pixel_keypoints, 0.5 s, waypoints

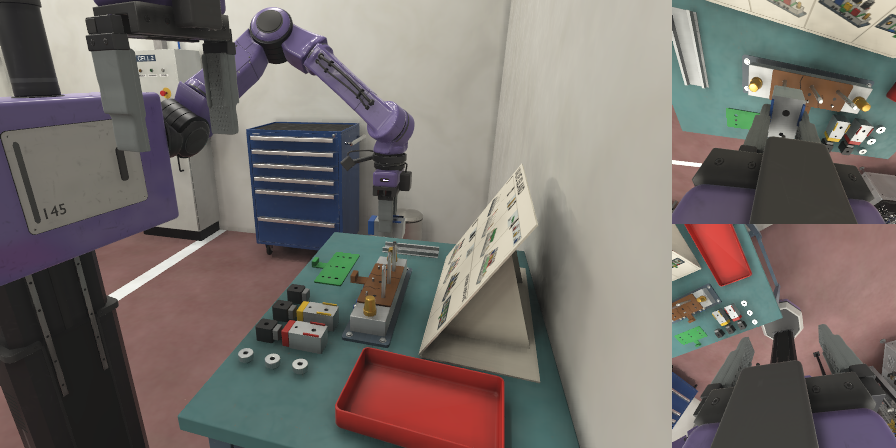R -137 -86 362, 2 94 35, -47 32 -82, 94. L 112 -2 881, 1 94 35, -30 34 -89, 38. Base. Camera 468, -2 -94 -35

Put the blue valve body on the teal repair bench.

R324134499390345499290369499 L521414449518505453523492449 B500500500
